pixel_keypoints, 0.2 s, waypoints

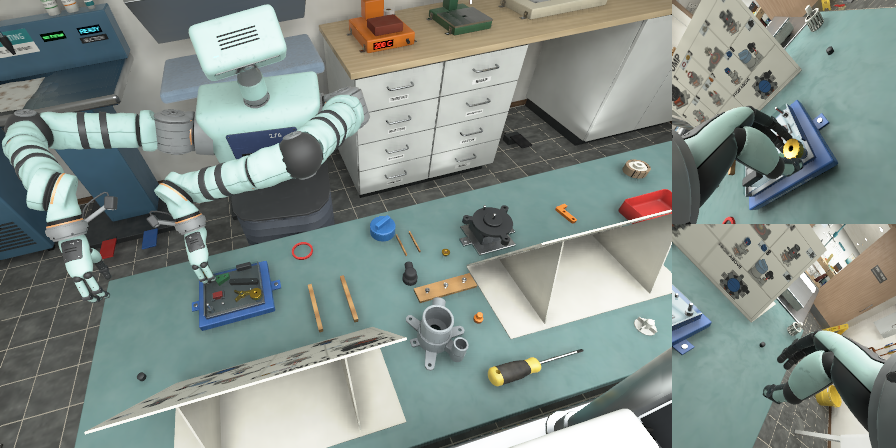R -470 123 732, 8 67 74, 25 70 -66, 35, tips 12 16 105, 18 63 105, 3 63 106. L -302 117 850, 9 67 74, -40 -66 64, 21, tips 12 -20 105, 18 -57 105, 3 -49 106. Base. Camera 738, -8 -67 -74

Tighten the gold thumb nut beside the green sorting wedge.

R232535500272575497267604503t500500500i500500500m500500500 L351526500371565498371581502t500500500i500500500m500506499 B500500500
